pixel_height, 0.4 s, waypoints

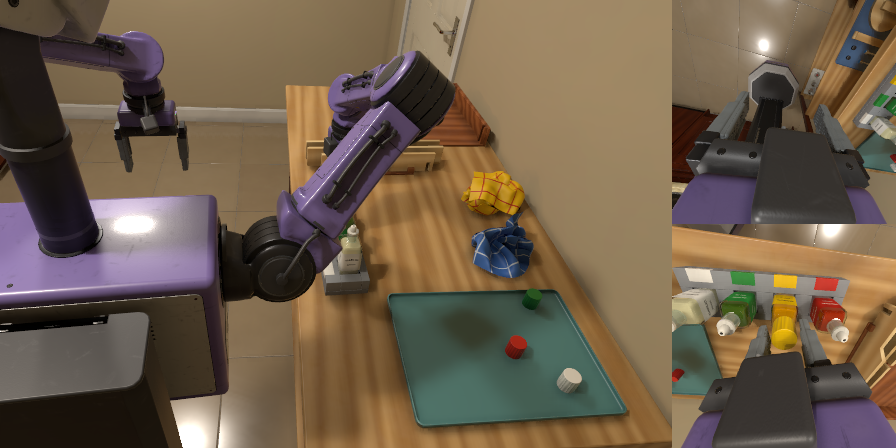R 65 642 900, 0 100 0, -39 0 92, 43. L -307 552 794, 0 100 0, 98 0 18, 94. Base. Camera 801, 5 65 76, 100 -8 0

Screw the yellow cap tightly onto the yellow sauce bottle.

R340181159501455500483 L156162249
